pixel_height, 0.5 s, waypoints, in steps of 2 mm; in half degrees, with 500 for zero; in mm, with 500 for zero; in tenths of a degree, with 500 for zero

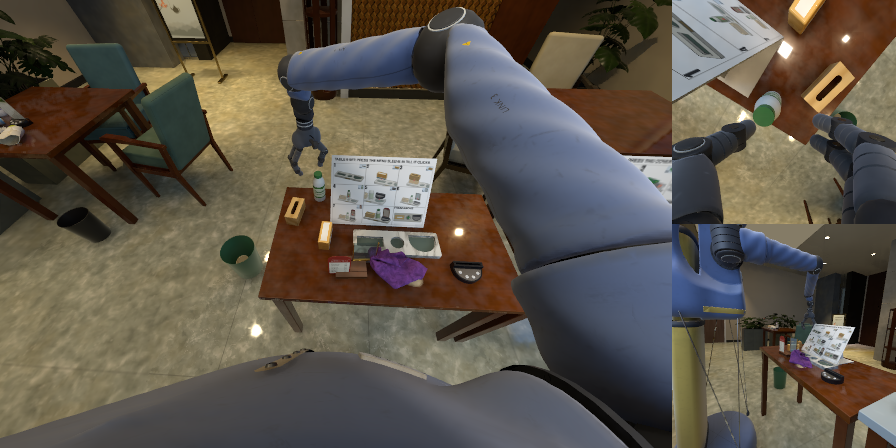R -112 615 759, -1 100 -1, -89 -1 -46, 73, tips 0 -49 176, 15 47 178, -15 47 178. Base. Camera 1587, 0 80 59, 100 0 0

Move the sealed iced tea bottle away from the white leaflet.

R316165478501500500501t500500501i500500500m500500500 B500500500
